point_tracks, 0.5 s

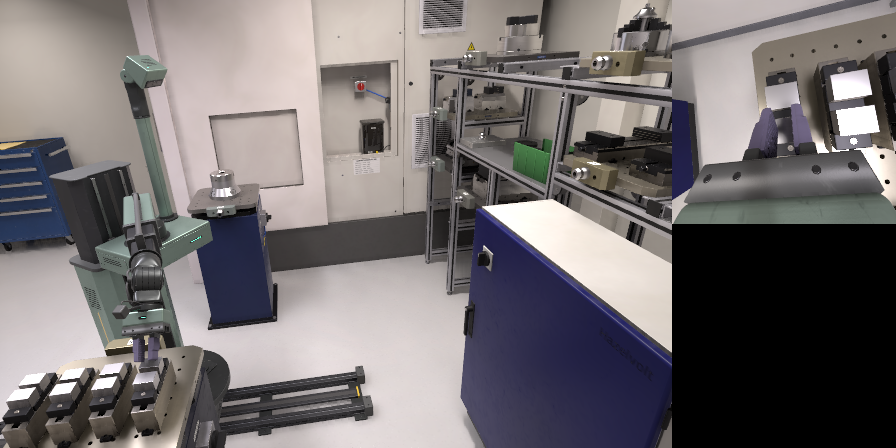R -450 313 954, 13 94 -32, -99 11 -9, 20. Base. Camera 836, -6 -91 -40
0: (146.2, 304.2, 0.992)
1: (154.1, 353.7, 0.956)
2: (136.5, 356.1, 0.952)
base: (0.000, 0.000, 0.000)

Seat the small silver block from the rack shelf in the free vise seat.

0: (145.5, 307.6, 0.985)
1: (155.0, 357.6, 0.959)
2: (137.4, 359.9, 0.955)
